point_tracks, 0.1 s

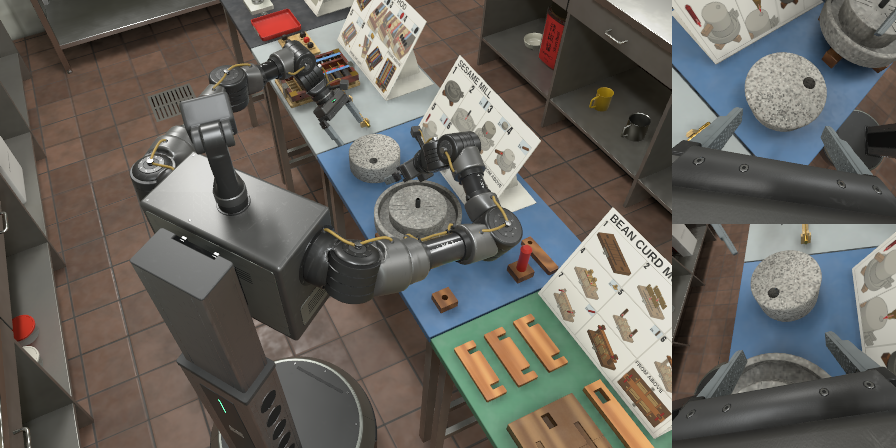R 195 -151 1727, -31 11 94, 81 -49 32, 110. L 42 -289 1869, 59 72 37, -52 68 -51, 110. Base. Camera 1370, -8 -64 -77
0: (422.3, 161.5, 1.614)
1: (385.6, 180.5, 1.706)
2: (420.9, 159.7, 1.748)
10: (325.4, 98.3, 1.825)
11: (337.7, 142.2, 1.835)
12: (359.0, 116.7, 1.902)
base: (0.000, 0.000, 0.000)

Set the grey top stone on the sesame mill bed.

0: (420.3, 150.0, 1.652)
1: (385.4, 174.9, 1.736)
2: (415.8, 151.5, 1.787)
10: (327.6, 100.0, 1.826)
11: (338.2, 144.4, 1.842)
12: (359.4, 118.9, 1.909)
